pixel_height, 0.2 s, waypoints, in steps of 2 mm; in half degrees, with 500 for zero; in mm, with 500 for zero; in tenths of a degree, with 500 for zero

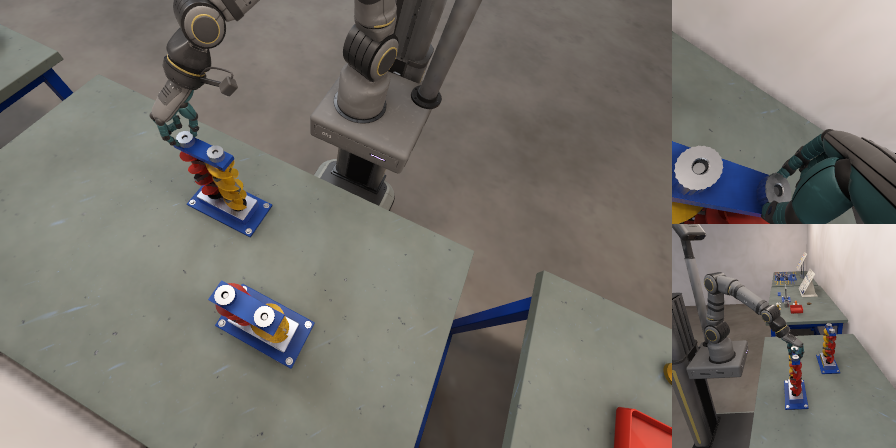R -261 488 405, 1 100 0, -81 1 -59, 12, tips 10 23 104, 13 57 105, 6 37 57. Base. Camera 1502, 7 90 42, 100 -8 0

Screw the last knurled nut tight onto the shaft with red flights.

R184136507500519501488t506526490i503474490m500500498 B500500500
